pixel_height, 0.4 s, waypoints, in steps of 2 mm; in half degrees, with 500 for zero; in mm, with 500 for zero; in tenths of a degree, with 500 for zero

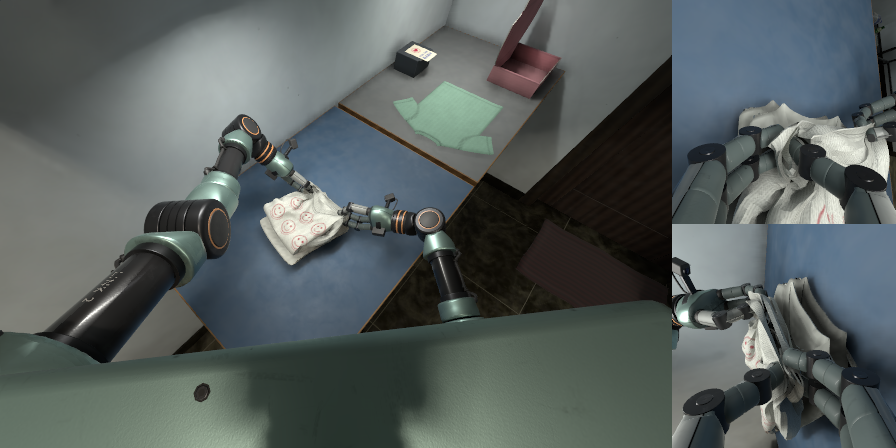R 19 626 383, -87 34 35, 34 94 -6, 0, tips 0 -6 142, 12 7 145, -12 9 146. L -82 631 474, 63 77 -13, 54 -55 -64, 0, tips 0 8 143, 12 -7 145, -12 -9 145. Base. Camera 1476, 0 87 49, 100 0 0

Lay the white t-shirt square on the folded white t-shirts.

R342213424501499500500t500518490i500483492m500483491 L307186422500486492500t500479489i500514493m500517492 B500501500
